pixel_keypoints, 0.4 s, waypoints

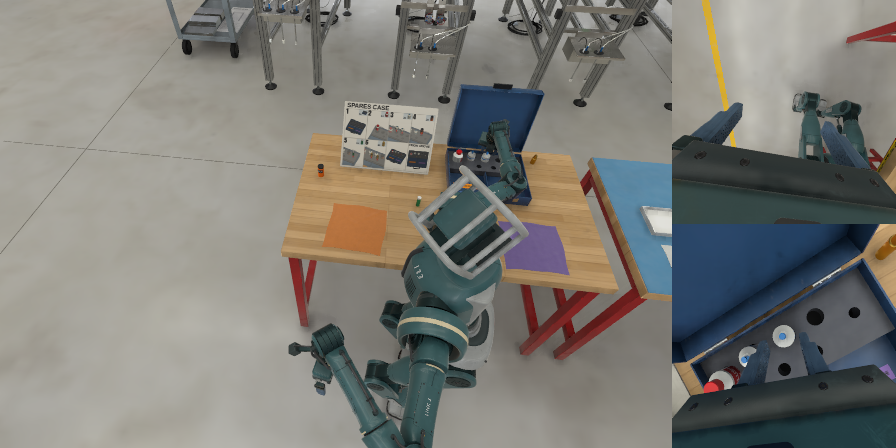R 708 -338 1760, 19 26 95, 90 34 -27, 42. L -19 395 1032, 0 62 79, 31 -75 59, 110. Base. Camera 1272, 0 -62 -79

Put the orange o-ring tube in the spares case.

R649372464634387467651393467 L491692500 B500500500
